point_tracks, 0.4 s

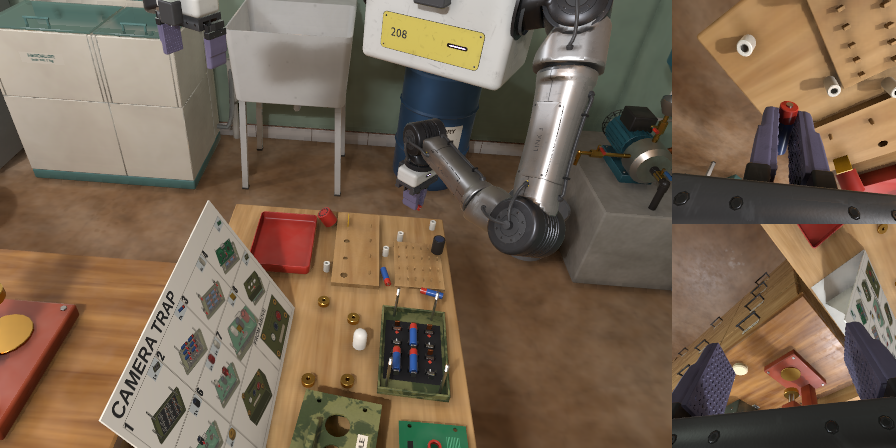R -246 -299 880, -4 78 63, 84 37 -40, 94. L 187 -57 1218, -4 77 63, -71 42 -56, 13. Base. Camera 803, 4 -78 -63
0: (183.0, -24.2, 0.805)
1: (169.8, 43.2, 0.903)
2: (217.5, 58.6, 0.857)
10: (420.0, 156.8, 1.142)
11: (408.4, 202.2, 1.209)
12: (416.9, 196.8, 1.227)
base: (0.000, 0.000, 0.000)

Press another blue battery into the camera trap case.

0: (183.0, -24.2, 0.804)
1: (169.8, 43.2, 0.903)
2: (217.5, 58.6, 0.857)
10: (428.0, 155.6, 1.058)
11: (418.1, 205.3, 1.123)
12: (420.7, 198.1, 1.144)
